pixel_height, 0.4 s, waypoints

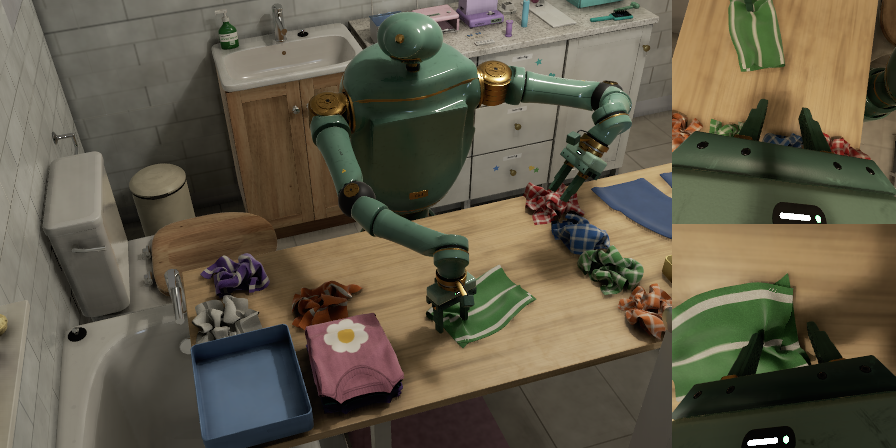R 190 1220 1160, 3 100 -4, -86 1 -51, 62. L 487 1043 1413, -54 82 -21, -25 8 96, 45. Base. Camera 1243, -4 62 79, 100 7 0

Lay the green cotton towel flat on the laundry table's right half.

R439325026500500500500 L559191200 B500500500
